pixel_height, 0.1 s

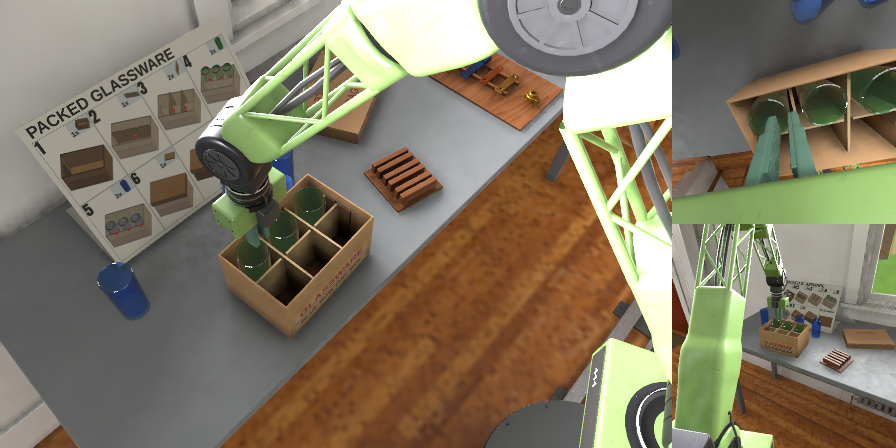R -122 774 491, 0 100 0, 63 0 78, 13. Base. Camera 907, 1 83 56, 100 -1 0

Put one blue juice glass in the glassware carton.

R242233159500500500510 B500500500
